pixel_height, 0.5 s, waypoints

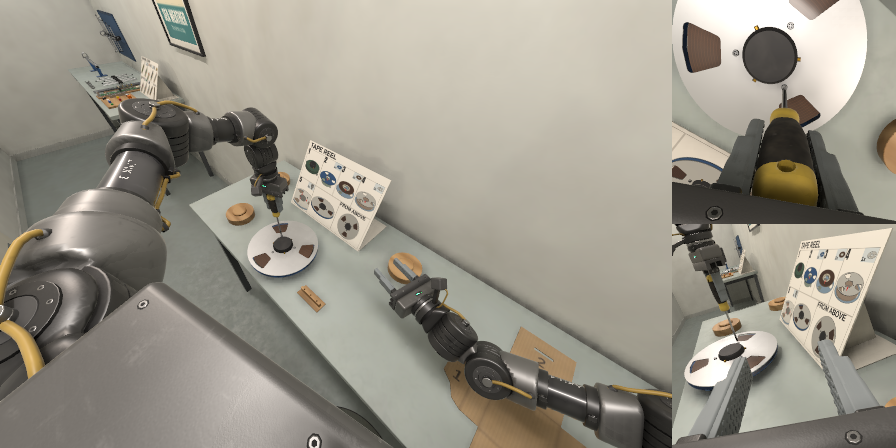R 139 540 355, -50 9 86, 87 0 50, 55. L -214 558 621, 0 100 0, -92 0 38, 33. Base. Head 30 46. Camera 751, 0 72 69, 100 0 0

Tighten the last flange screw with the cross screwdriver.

R387267211500500500500 L274207189500500500468 B500500500
